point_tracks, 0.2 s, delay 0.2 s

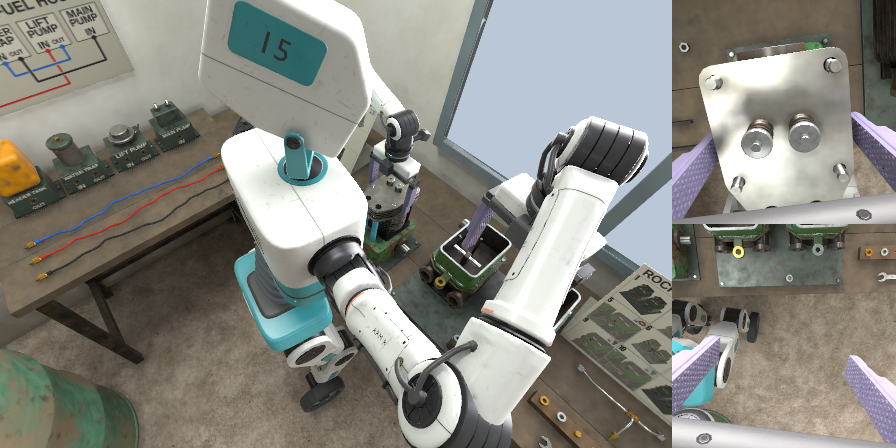R 267 79 561, -1 58 81, 49 71 -51, 128. L 157 -84 1029, -1 58 81, 64 63 -44, 128. Base. Camera 1036, 1 -58 -81
0: (533.5, 229.8, 0.464)
1: (467.5, 238.4, 0.599)
2: (534.2, 309.4, 0.524)
10: (393.4, 166.2, 0.931)
11: (405.7, 210.0, 0.996)
12: (370.6, 180.8, 1.062)
base: (0.000, 0.000, 0.000)

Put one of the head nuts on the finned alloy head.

0: (533.5, 229.6, 0.464)
1: (467.5, 238.3, 0.599)
2: (534.2, 309.3, 0.524)
10: (394.2, 161.3, 0.917)
11: (406.7, 206.0, 0.982)
12: (370.9, 176.8, 1.047)
